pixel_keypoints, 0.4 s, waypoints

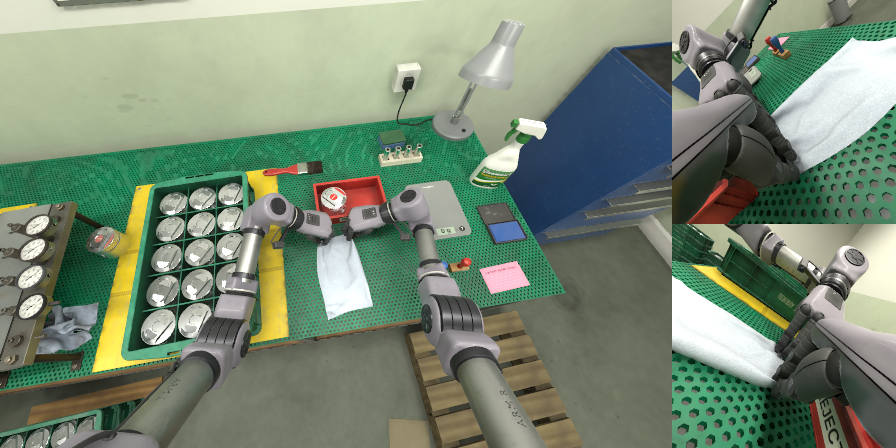R 45 41 784, -35 47 81, -93 -9 -35, 0, tips 14 38 126, 21 49 125, 5 48 126, -12 43 56, -28 40 51. L -40 55 778, 11 43 90, -99 5 9, 4, tips 14 -31 126, 21 -50 125, 5 -50 126, -11 -40 66, -27 -38 59. Base. Head 6 63. Camera 739, 0 -45 -89

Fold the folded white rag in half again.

R530492492516519494510518494t507545475i498478489m500480487r500500500l500500500 L480503495486526496490526497t501485498i499503499m500503499r500500500l500500500 B500500500
